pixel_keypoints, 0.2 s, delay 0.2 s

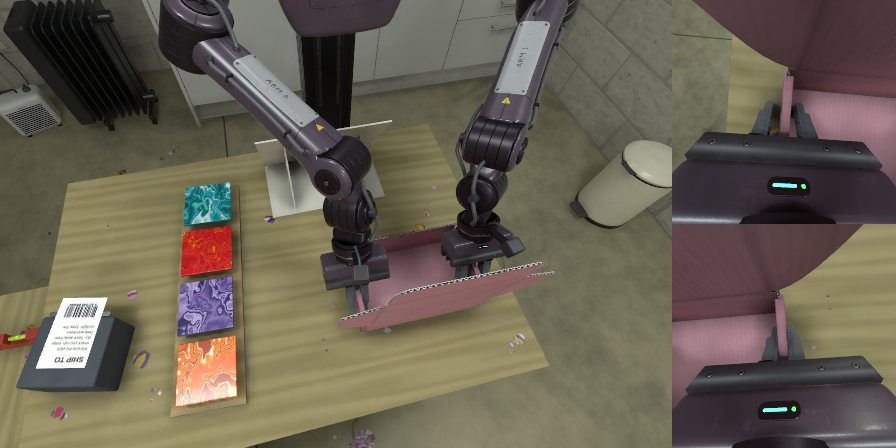R 42 156 652, 10 87 49, -98 18 -11, 9. L 262 118 680, 11 85 51, -98 19 -11, 30. Base. Camera 668, 1 -50 -86

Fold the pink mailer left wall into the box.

R516547509527625501517629503 L631519536620599527644590522 B500500500
